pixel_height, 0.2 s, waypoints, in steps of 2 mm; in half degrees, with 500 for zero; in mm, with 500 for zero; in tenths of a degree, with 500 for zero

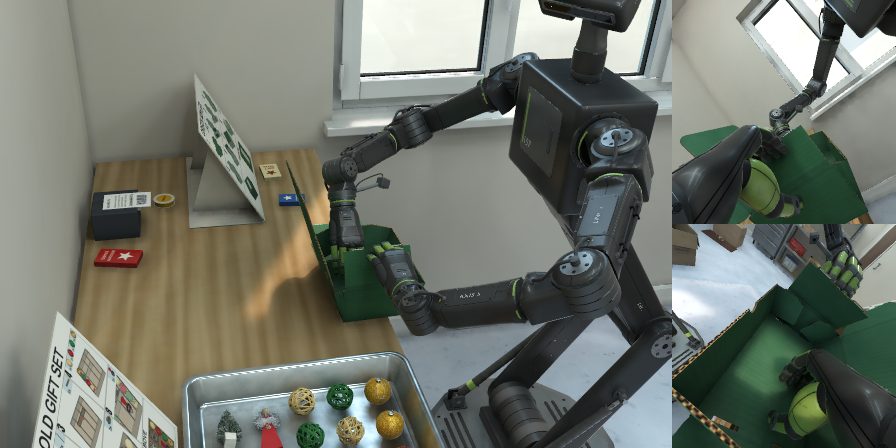R 60 974 1467, 0 100 0, 18 0 -98, 42, tips 15 18 124, 21 76 125, 4 75 125, -13 76 122, -28 78 110. L 133 877 1289, -17 71 69, 17 71 -69, 62, tips 15 -7 125, 21 -84 126, 4 -86 125, -13 -86 122, -27 -88 109. Base. Camera 1791, 1 51 86, 100 -2 0

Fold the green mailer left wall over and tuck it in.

R352269402500500499499t500501500i501501500m500500500r500500499l500499500 L388273456500500500501t500500500i500497500m500500500l500500500 B500500500
